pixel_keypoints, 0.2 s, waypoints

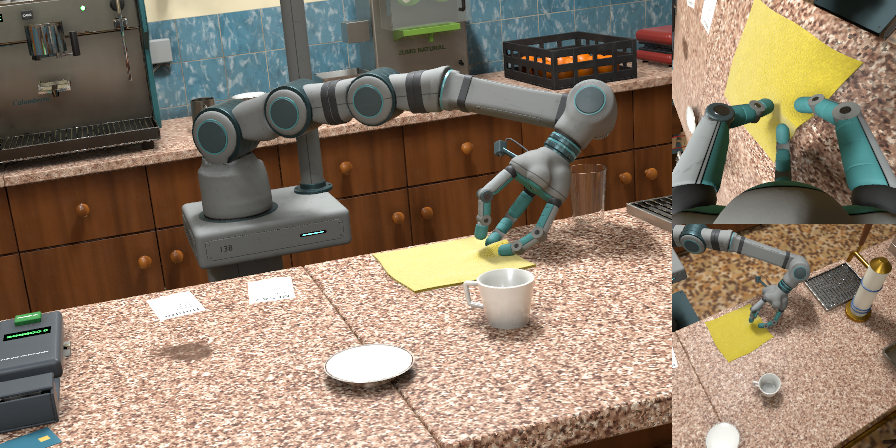R 275 27 1736, -59 81 4, 76 54 36, 36, tips 0 -27 179, 25 12 178, -25 12 179. Camera 561, -10 -96 -28

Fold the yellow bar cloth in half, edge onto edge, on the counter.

R698441500648514501667535499t500505500i496500500m505499500
